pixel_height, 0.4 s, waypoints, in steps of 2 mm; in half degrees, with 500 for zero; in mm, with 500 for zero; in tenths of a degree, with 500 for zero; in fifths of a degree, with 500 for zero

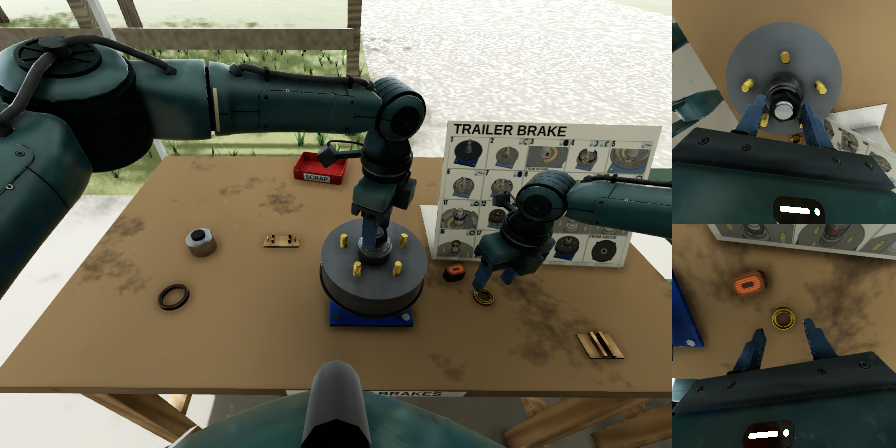R 303 479 338, 0 100 0, 97 0 26, 54. L 68 360 354, 0 100 0, 48 0 88, 50. Base. Head 0 44. Camera 1338, 0 70 72, 100 0 0

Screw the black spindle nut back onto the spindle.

L375231489500505500475 B500500500
